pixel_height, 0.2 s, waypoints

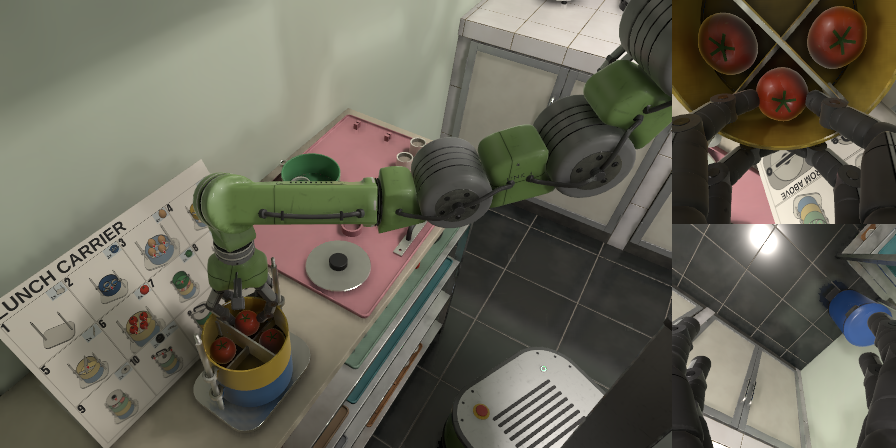R 726 658 1131, 0 100 0, -99 0 -12, 126, tips 18 -74 147, 18 74 147, -18 74 147, -18 -74 147. L -157 736 507, -3 100 -1, -99 -3 -12, 34, tips 19 24 147, 18 -26 147, -18 -7 142, -18 7 142. Base. Camera 859, 0 72 69, 100 0 0

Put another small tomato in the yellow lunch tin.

R629079201500500500500i500500500m500500500r500500500 L244307123500500500501t500500500i500500500m500498500r500502500 B500500500
